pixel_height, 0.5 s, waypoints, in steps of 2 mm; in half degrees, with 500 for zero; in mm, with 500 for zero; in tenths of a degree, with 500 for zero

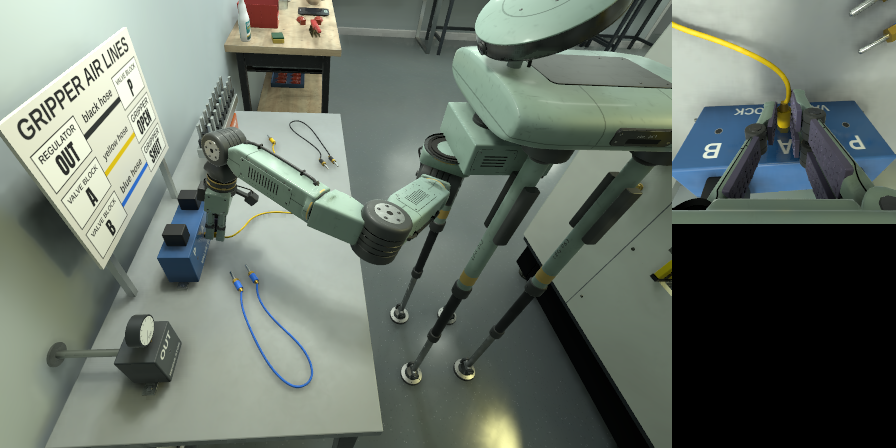R -266 621 568, -25 97 -8, 5 -7 -100, 13. Base. Camera 1536, 4 71 70, 100 -6 0

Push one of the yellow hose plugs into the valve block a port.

R216229457500501500487 B500500500
